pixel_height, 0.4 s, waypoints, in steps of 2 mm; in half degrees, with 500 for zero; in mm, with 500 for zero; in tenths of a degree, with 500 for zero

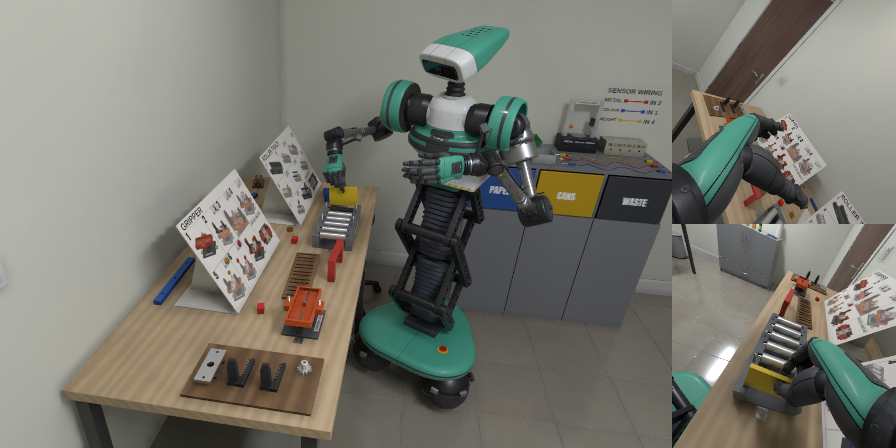R 49 727 1670, 27 96 -11, -25 -4 -97, 0, tips 16 38 124, 17 55 125, 7 45 63, -10 43 56, -22 42 51. L 240 460 1276, -86 10 50, 50 2 86, 96, tips 15 12 123, 21 -106 124, 4 -106 125, -13 -107 122, -28 -104 102. Base. Camera 1686, 1 47 88, 100 -3 0

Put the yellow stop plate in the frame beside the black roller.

R341190476500500500500t502516494i502485494m500499501r500500500l500500500 L414160613 B500500500
